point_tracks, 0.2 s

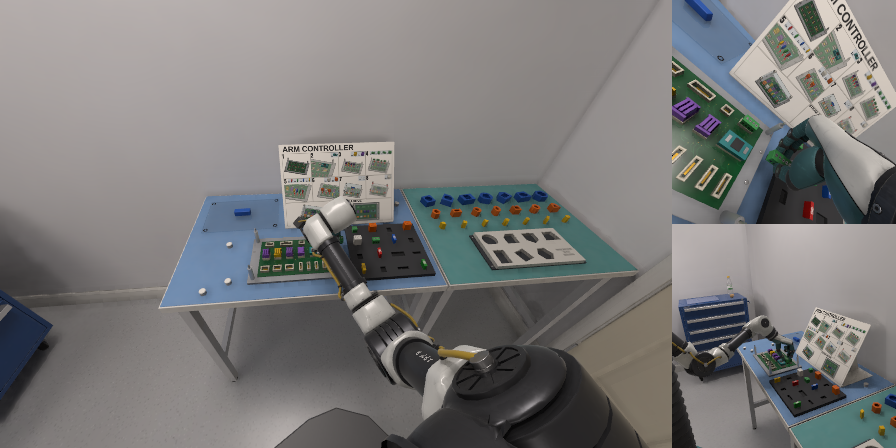R 1 44 844, 10 71 70, -11 -69 71, 10, tips 15 33 124, 22 58 125, 5 58 125, -10 42 56, -22 41 51. Base. Head -36 40. Camera 687, 3 -74 -68
0: (331.0, 209.1, 0.760)
1: (335.8, 240.2, 0.833)
2: (334.8, 233.4, 0.854)
3: (0.015, 0.033, 0.124)
4: (0.022, 0.058, 0.125)
5: (0.005, 0.058, 0.125)
6: (-0.010, 0.042, 0.056)
7: (-0.022, 0.041, 0.051)
base: (0.000, 0.000, 0.000)
head: (-0.627, 0.697)

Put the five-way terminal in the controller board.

0: (317.3, 208.1, 0.761)
1: (323.1, 238.1, 0.838)
2: (322.7, 233.5, 0.852)
3: (0.018, 0.062, 0.112)
4: (0.021, 0.042, 0.119)
5: (0.005, 0.045, 0.118)
7: (-0.021, 0.042, 0.051)
